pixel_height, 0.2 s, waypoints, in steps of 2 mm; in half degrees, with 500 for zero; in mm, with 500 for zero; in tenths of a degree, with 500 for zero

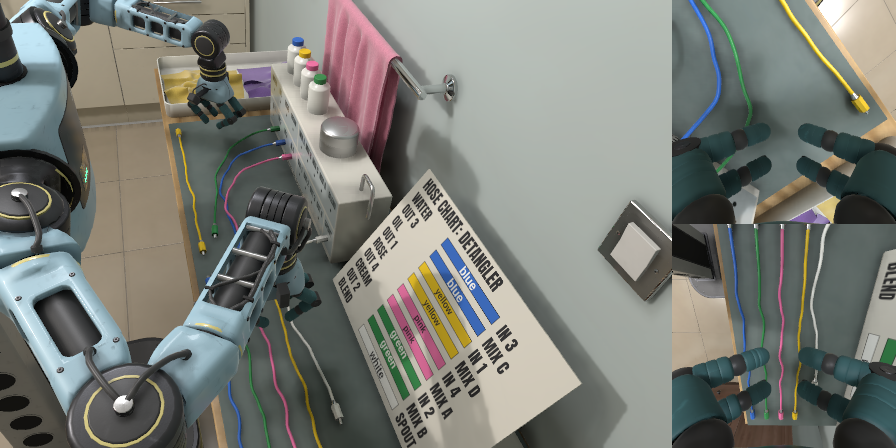R -28 683 482, 0 100 0, 94 0 34, 24, tips 19 -20 109, 19 20 109, -19 20 109, -19 -20 109. L -218 737 1080, 1 100 1, -90 1 44, 23, tips 19 20 109, 19 -19 110, -19 -20 109, -19 20 109. Base. Camera 1590, 7 69 72, 99 -10 0

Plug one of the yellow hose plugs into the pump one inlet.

R273315454t500500500i500501499m500500500r500499499 L209124425498478501499t500500500i500500500m500500500r500500500 B500500500
